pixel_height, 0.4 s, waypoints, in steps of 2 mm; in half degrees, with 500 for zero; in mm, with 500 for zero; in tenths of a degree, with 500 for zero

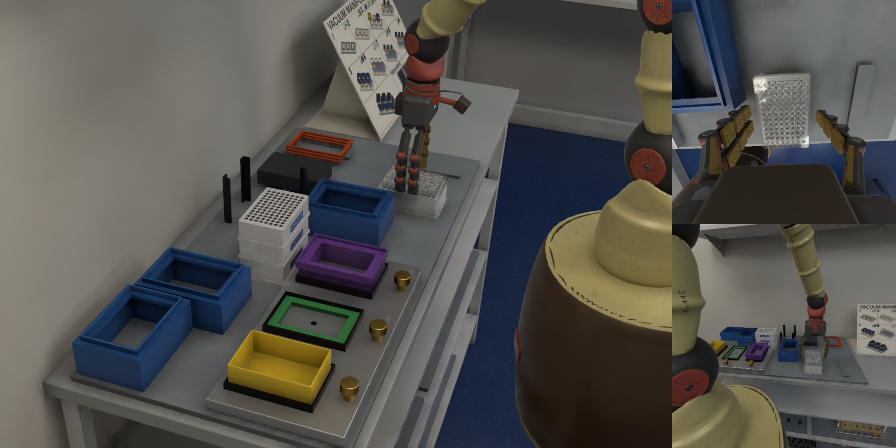R 180 812 1479, 0 100 0, 34 0 94, 102. Base. Camera 1752, 2 53 85, 100 -3 0

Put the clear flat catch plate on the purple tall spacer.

R413173470500500500473 B500500500
